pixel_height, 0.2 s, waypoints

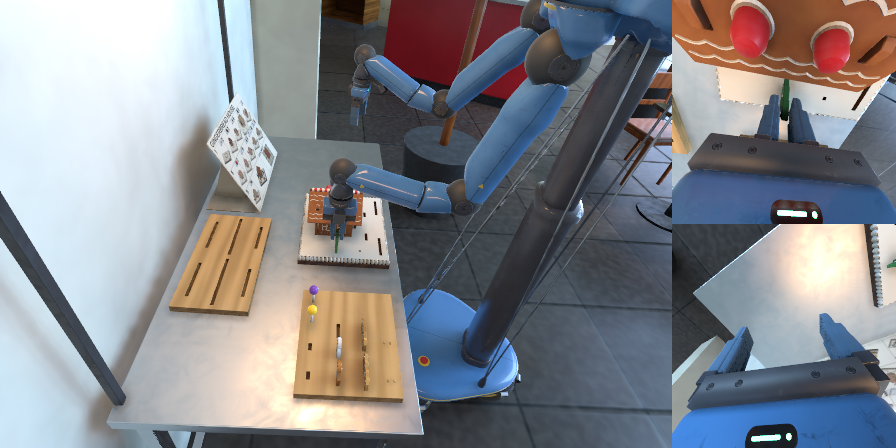R 129 633 1387, 0 100 0, -33 0 -94, 94. L 57 774 863, 0 100 0, 100 0 -1, 17. Base. Camera 872, 4 65 76, 100 -7 0

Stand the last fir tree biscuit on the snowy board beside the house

R357116239 L336233097500500500507 B500500500
